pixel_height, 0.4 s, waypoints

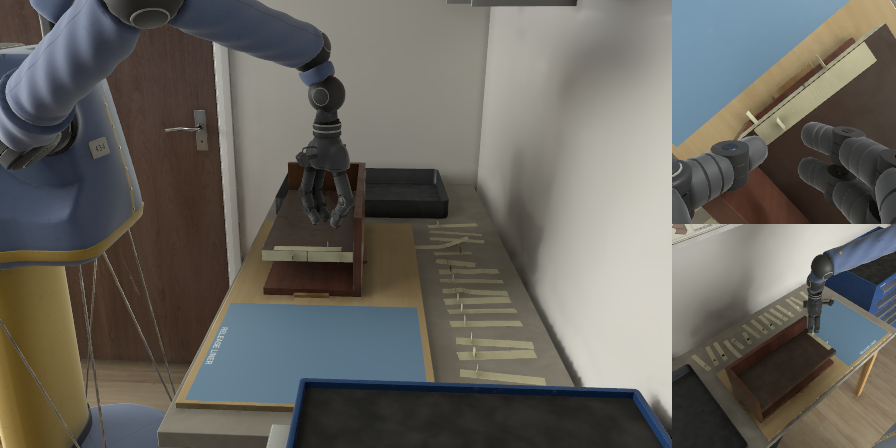R -20 451 1289, 0 100 0, -69 0 72, 25, tips 0 -25 176, 15 23 178, -15 23 179. Base. Camera 649, 0 34 94, 100 0 0

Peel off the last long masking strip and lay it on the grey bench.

R329221185500500499498t500500500i500500500m500499500 B500500500
